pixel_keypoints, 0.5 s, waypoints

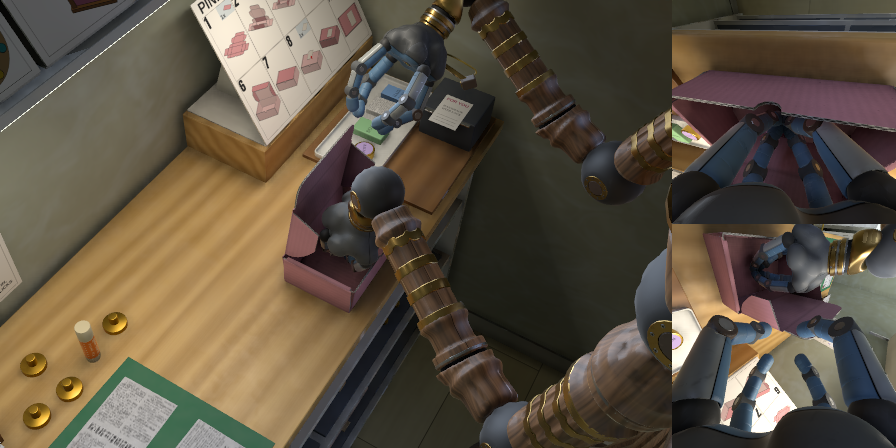R 61 -194 1410, -59 80 8, -70 -46 -56, 56, tips 0 -38 179, 38 0 179, 0 38 179, -38 0 179. L 23 47 1476, -14 33 93, 22 93 -30, 0, tips 0 7 179, 9 -2 180, 0 -12 180, -10 -2 180. Base. Camera 1983, 4 -64 -77

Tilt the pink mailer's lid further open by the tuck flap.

R567257448541353478507327473t500500500i500500500m500500500r500500500 L525516504512549505510534504t500476484i463503472m500535474r536502473 B500500500
